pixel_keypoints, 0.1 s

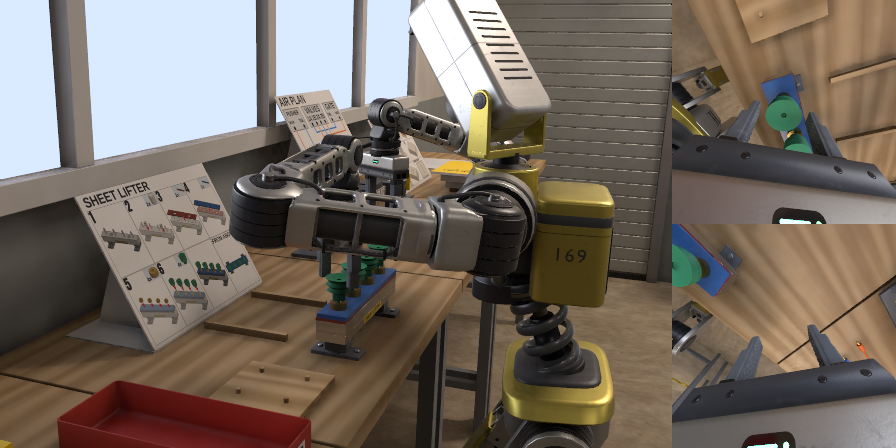R 102 -33 1609, -2 97 23, -63 -19 76, 64. L 4 87 1254, -2 97 24, -63 -19 75, 64. Base. Camera 526, 2 -97 -24

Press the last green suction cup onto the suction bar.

R547395500558481500532471500 L496448467479545468511562466 B500500500
